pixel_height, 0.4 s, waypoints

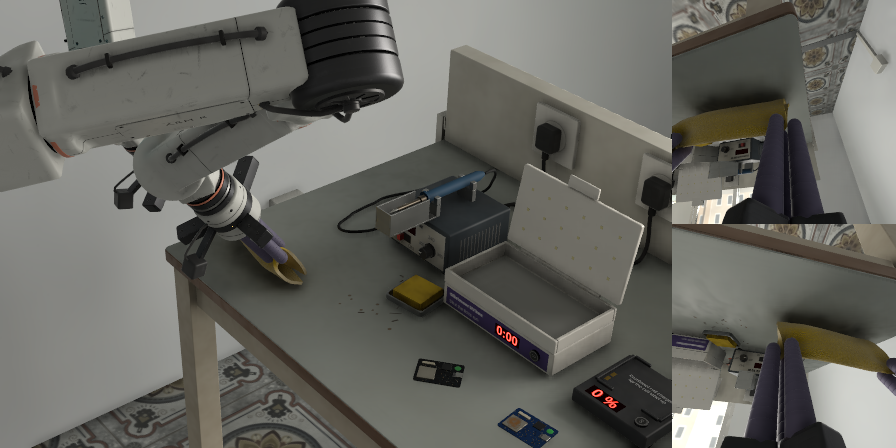R -77 854 1273, 46 80 37, -87 50 0, 8. L -165 853 1397, 50 80 32, -56 2 83, 8. Camera 919, 0 54 84, 100 -1 0

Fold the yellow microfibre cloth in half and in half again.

R260273039508500488496 L205223041508500488492
